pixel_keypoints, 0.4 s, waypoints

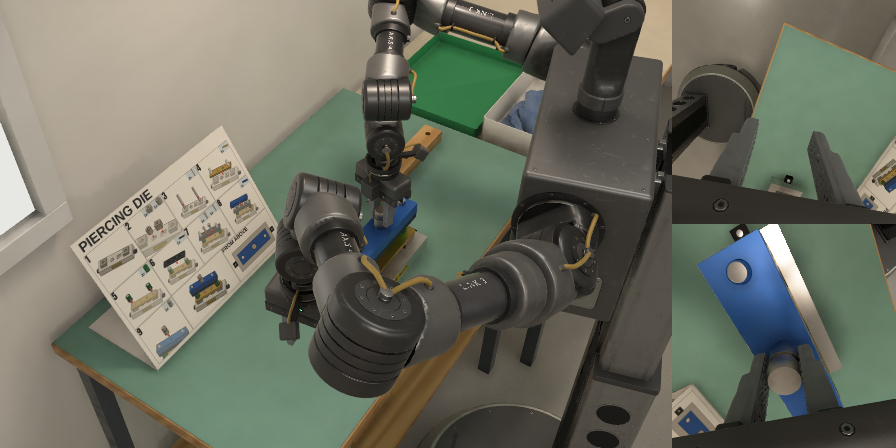R 92 -17 1591, 2 71 70, 67 52 -54, 26. L -41 179 1192, 2 71 70, -90 -30 32, 45. Base. Camera 2119, -2 -71 -70

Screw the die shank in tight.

R546419500532473504556500495 L469597499453664499492685499 B500500500
